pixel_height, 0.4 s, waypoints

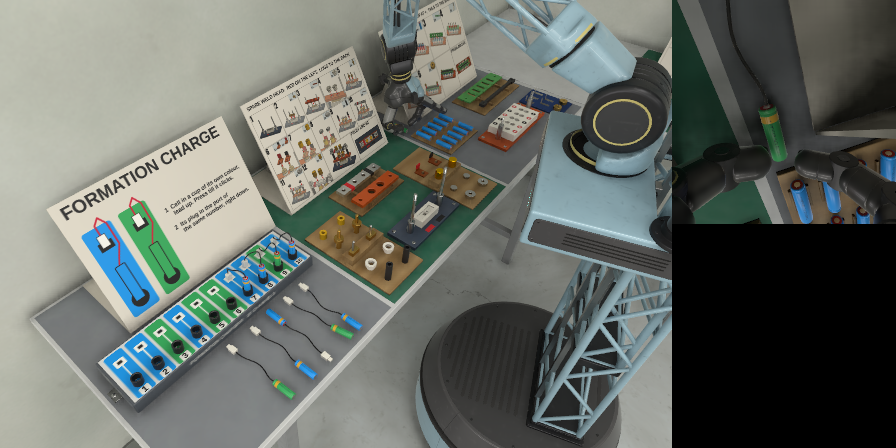R 225 898 1338, 19 98 6, 83 -19 53, 18, tips 0 -22 157, 30 124 157, 0 19 159, -30 125 157. Base. Camera 915, 0 70 71, 100 -1 0

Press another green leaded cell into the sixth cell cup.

R405129008500500500499t500501500i500501500m500500501r500500500
